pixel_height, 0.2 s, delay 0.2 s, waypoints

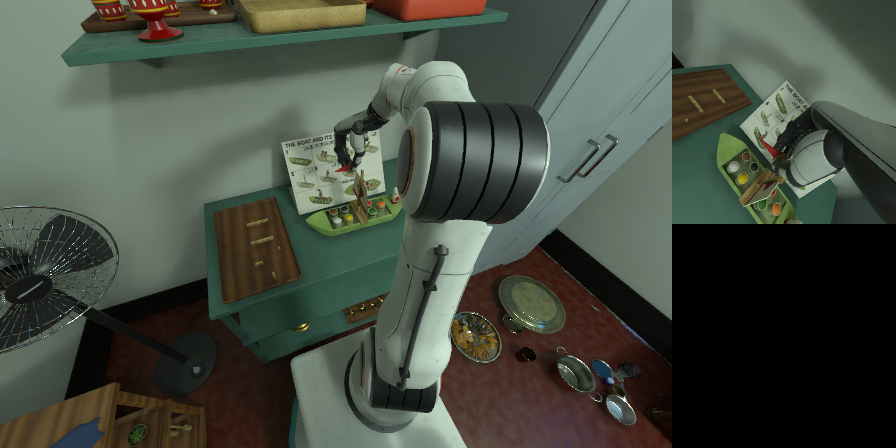R 46 483 670, 2 100 -2, -64 3 77, 8, tips 22 51 176, 34 79 178, 9 80 178, -14 61 79, -31 60 72. Base. Camera 788, 0 76 65, 100 0 0

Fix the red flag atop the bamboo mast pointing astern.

R360159302501506499492t501509497i499496499m499494497r499500500l501500500 B500500500
